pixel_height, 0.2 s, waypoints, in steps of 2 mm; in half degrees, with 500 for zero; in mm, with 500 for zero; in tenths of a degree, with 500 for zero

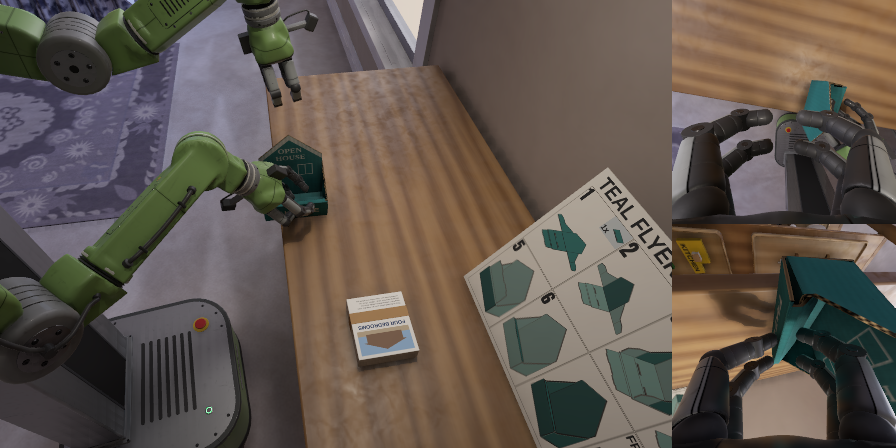R -67 614 556, 53 76 37, -32 -23 92, 19, tips 15 -14 141, 18 21 146, -18 22 148, -18 -21 147. L -96 457 691, 13 99 4, 32 -1 -95, 22, tips 19 19 130, 18 -19 130, -18 -19 131, -18 19 130. Base. Camera 1406, 1 78 63, 100 -1 0

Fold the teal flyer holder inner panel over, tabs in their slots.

R298201395499503510485t501503501i500498500m500501500r500500499 L279085476501493496501t500500501i500500501m500500499r500500499 B500500500
